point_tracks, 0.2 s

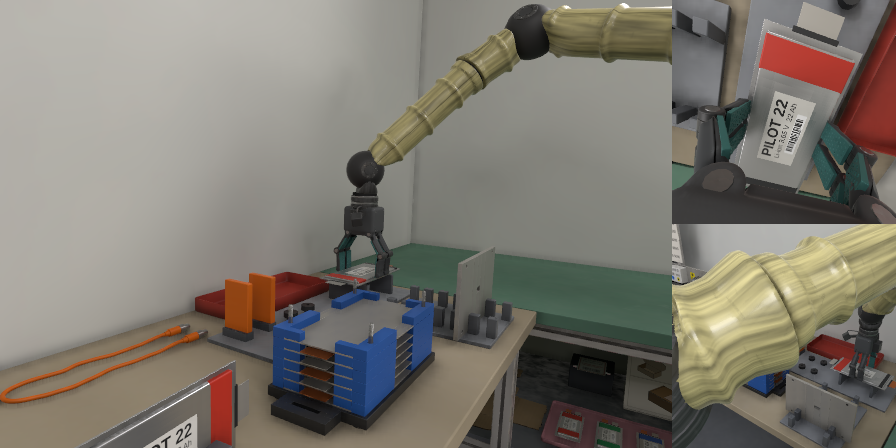R 62 105 1063, -2 99 13, -84 -9 54, 90. Base. Camera 1130, 3 -99 -13
0: (363.0, 217.1, 1.048)
1: (382.4, 271.3, 1.033)
2: (341.7, 264.8, 1.093)
base: (0.000, 0.000, 0.000)

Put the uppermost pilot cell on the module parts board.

0: (362.8, 218.2, 1.048)
1: (380.2, 272.1, 1.037)
2: (343.1, 266.0, 1.090)
